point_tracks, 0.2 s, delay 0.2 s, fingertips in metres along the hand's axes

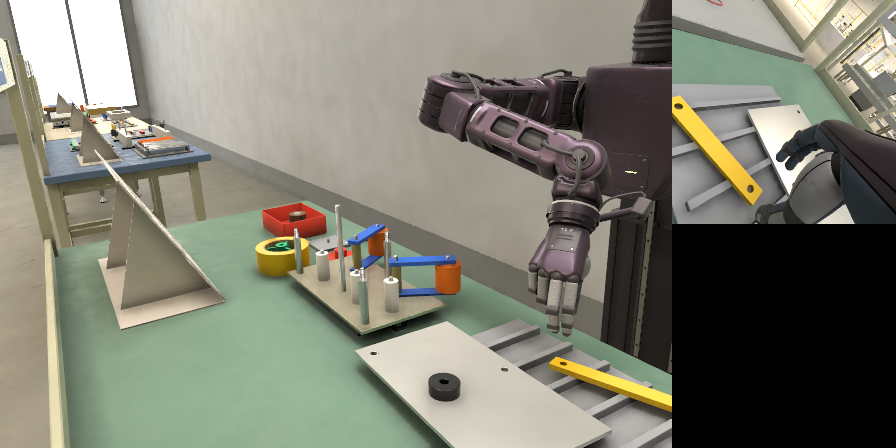R 302 121 714, 7 95 30, -58 28 -77, 45, tips 13 11 105, 20 68 106, 6 68 105, -8 34 55, -18 33 50. Base. Camera 445, -7 -95 -30
0: (571.7, 228.5, 0.678)
1: (571.7, 305.3, 0.739)
2: (559.1, 325.8, 0.690)
3 thumb: (0.013, 0.011, 0.105)
4 index: (0.020, 0.068, 0.106)
5 middle: (0.006, 0.068, 0.105)
6 ring: (-0.008, 0.034, 0.055)
7 little: (-0.018, 0.033, 0.050)
base: (0.000, 0.000, 0.000)

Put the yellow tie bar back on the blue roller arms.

0: (610.0, 257.8, 0.644)
1: (609.9, 336.7, 0.702)
2: (591.7, 358.7, 0.658)
3 thumb: (0.013, 0.010, 0.105)
7 little: (-0.017, 0.033, 0.050)
